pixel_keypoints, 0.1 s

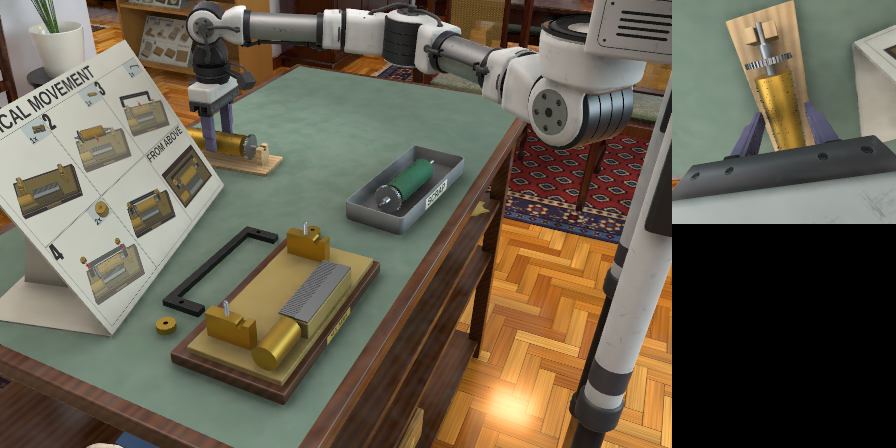R -231 -169 1237, 0 85 52, -34 49 -80, 56. Base. Camera 1391, 0 -85 -52

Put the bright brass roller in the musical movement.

R377283500387367487379377513
